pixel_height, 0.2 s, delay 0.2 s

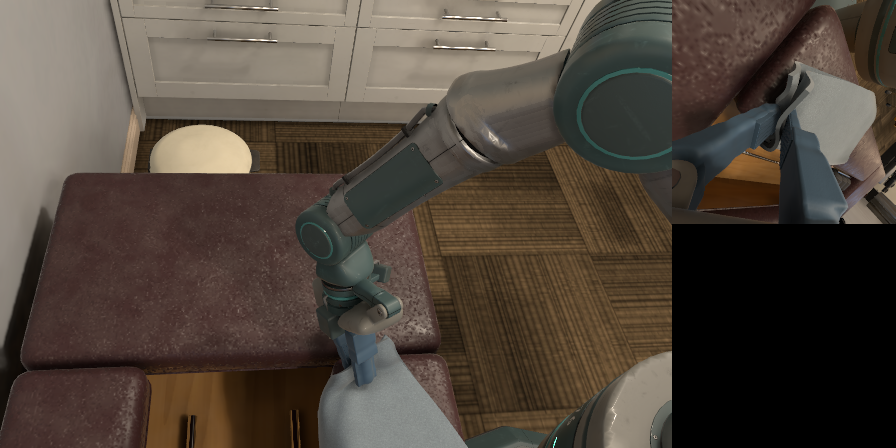R 125 768 331, 26 90 -36, 51 -45 -74, 7. Camera 786, 9 79 61, 99 -11 0

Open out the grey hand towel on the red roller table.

R385361034507516505494
